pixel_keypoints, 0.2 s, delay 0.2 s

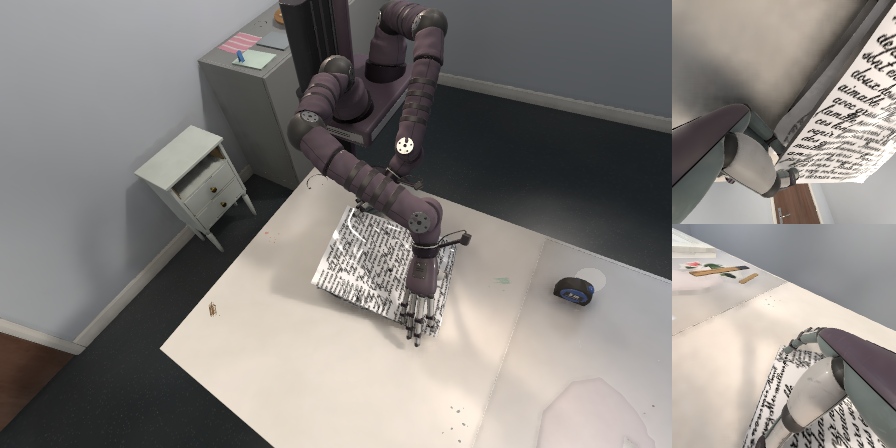R 266 205 856, 39 66 64, -43 75 -51, 114, tips 17 -44 126, 22 115 139, 4 171 116, -18 161 111, -41 136 96. L 62 -22 983, -76 54 -37, 3 -53 -85, 0, tips 14 -29 141, 15 -43 142, 7 -37 66, -9 -37 58, -23 -36 52. Camera 1754, -13 -57 -81

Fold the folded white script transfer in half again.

R592571480608578483594645482t500500500i500500500r500500500l500500500 L547459500520486501519491501t502485496i502513494m500500500r500500500l500500500
